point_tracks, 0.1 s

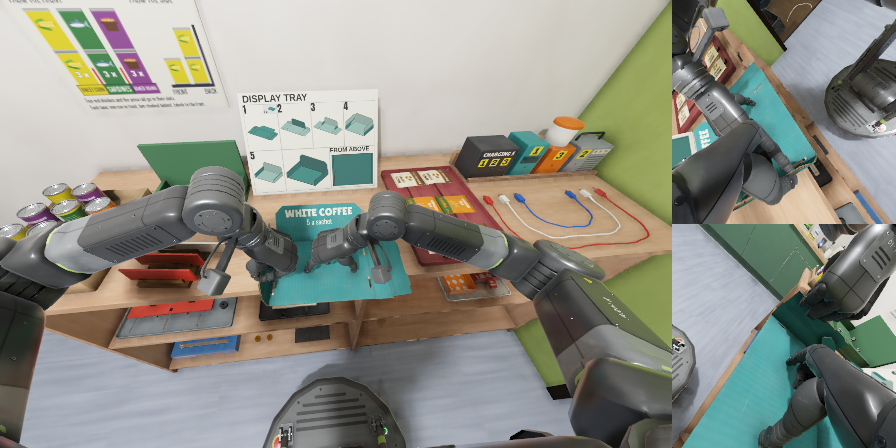R -16 112 550, -2 58 81, -100 1 -3, 71, tips 15 -13 122, 15 103 125, 6 44 74, -10 40 66, -21 39 60. L -140 111 467, -40 57 72, -91 -18 -37, 0, tips 16 -26 123, 19 -37 120, 7 -45 63, -10 -43 56, -22 -42 51. Base. Head -5 44. Camera 496, 1 -67 -74
0: (327.8, 243.7, 0.452)
1: (346.8, 268.2, 0.551)
2: (309.7, 268.7, 0.549)
3: (0.015, -0.013, 0.122)
4: (0.015, 0.103, 0.125)
5: (0.006, 0.044, 0.074)
6: (-0.010, 0.040, 0.066)
7: (-0.021, 0.039, 0.060)
10: (281.0, 248.3, 0.381)
11: (263.0, 275.8, 0.464)
12: (272.8, 276.6, 0.471)
13: (0.016, -0.026, 0.123)
14: (0.019, -0.037, 0.120)
15: (0.007, -0.045, 0.063)
16: (-0.010, -0.043, 0.056)
17: (-0.022, -0.042, 0.051)
base: (0.000, 0.000, 0.000)
head: (-0.086, 0.767)

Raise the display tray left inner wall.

0: (328.4, 246.5, 0.459)
1: (344.4, 270.7, 0.557)
2: (313.7, 271.1, 0.556)
3: (0.018, -0.008, 0.123)
4: (0.016, 0.091, 0.127)
7: (-0.021, 0.039, 0.059)
10: (285.9, 250.5, 0.390)
11: (263.3, 276.8, 0.468)
12: (272.8, 277.8, 0.477)
13: (0.019, -0.055, 0.113)
14: (0.023, -0.018, 0.107)
15: (0.007, -0.045, 0.062)
16: (-0.010, -0.044, 0.055)
17: (-0.021, -0.041, 0.051)
